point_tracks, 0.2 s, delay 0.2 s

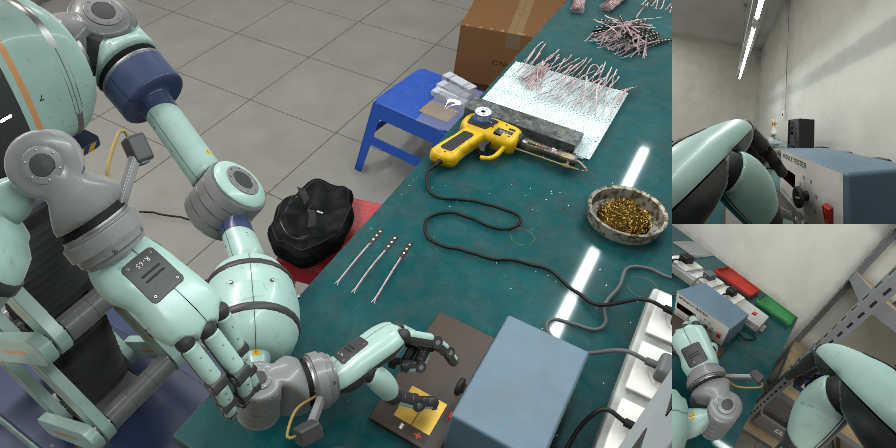R -129 124 578, 0 72 69, 83 38 -40, 96, tips 15 -12 123, 21 106 124, 4 106 125, -13 107 122. L 126 190 750, 83 45 33, -45 89 -10, 26, tips 15 -19 125, 15 -75 126, 6 -44 74, -10 -40 66. Camera 711, 0 -72 -69
0: (175.9, 269.4, 0.495)
1: (154.2, 327.2, 0.601)
2: (246.2, 384.9, 0.555)
3: (0.015, -0.012, 0.123)
4: (0.021, 0.106, 0.124)
5: (0.004, 0.106, 0.125)
6: (-0.013, 0.107, 0.122)
10: (358.0, 340.2, 0.710)
11: (429.9, 395.5, 0.748)
12: (446.0, 361.4, 0.752)
13: (0.015, -0.019, 0.125)
14: (0.015, -0.075, 0.126)
15: (0.006, -0.044, 0.074)
16: (-0.010, -0.040, 0.066)

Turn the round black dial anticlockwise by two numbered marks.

0: (175.9, 269.3, 0.495)
1: (154.3, 327.1, 0.601)
2: (246.4, 384.7, 0.555)
10: (365.8, 343.8, 0.713)
11: (437.2, 397.9, 0.752)
12: (453.1, 364.2, 0.755)
16: (-0.010, -0.040, 0.065)
